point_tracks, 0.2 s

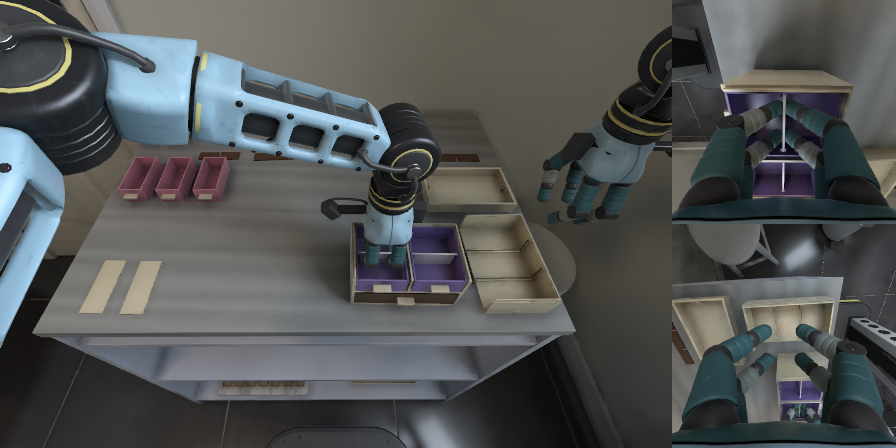R 336 -28 474, -1 61 79, -4 79 -61, 24, tips 19 -20 131, 19 20 131, -19 20 131, -19 -20 131. L 72 48 521, 0 61 80, 2 -80 61, 0, tips 19 7 130, 19 -7 130, -19 -7 131, -19 7 130. Base. Head 0 53. Camera 528, 0 -60 -80
0: (619.6, 138.0, 0.378)
1: (556.2, 193.4, 0.487)
2: (567.8, 215.9, 0.460)
3: (0.019, -0.020, 0.131)
4: (0.019, 0.020, 0.131)
5: (-0.019, 0.020, 0.131)
6: (-0.019, -0.020, 0.131)
10: (388.7, 204.8, 0.425)
11: (378.5, 247.6, 0.527)
12: (379.4, 258.1, 0.515)
13: (0.019, 0.007, 0.130)
14: (0.019, -0.007, 0.130)
15: (-0.019, -0.007, 0.131)
16: (-0.019, 0.007, 0.130)
base: (0.000, 0.000, 0.000)
head: (-0.001, 0.920)

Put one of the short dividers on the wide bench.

0: (619.6, 138.0, 0.378)
1: (556.2, 193.4, 0.487)
2: (567.9, 215.9, 0.460)
3: (0.019, -0.021, 0.131)
4: (0.019, 0.021, 0.131)
5: (-0.019, 0.021, 0.131)
10: (388.7, 204.9, 0.425)
11: (378.5, 247.5, 0.527)
12: (379.4, 258.2, 0.515)
13: (0.019, -0.004, 0.125)
14: (0.019, 0.010, 0.121)
15: (-0.019, 0.011, 0.121)
16: (-0.019, -0.010, 0.121)
